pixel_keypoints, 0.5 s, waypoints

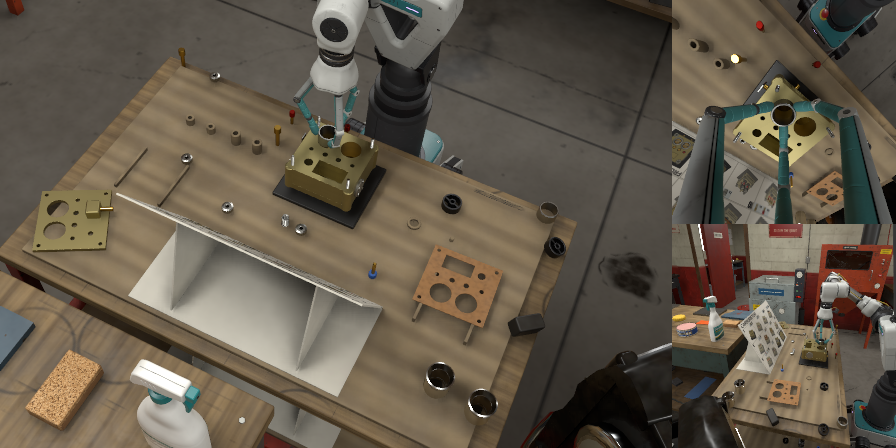R -14 -176 1483, -7 56 83, 96 26 -9, 33, tips 0 -24 199, 19 11 199, -20 11 199. Base. Camera 1250, 7 -56 -83

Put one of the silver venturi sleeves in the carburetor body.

R496302504483362503501369504t500511497i488491496m514492495
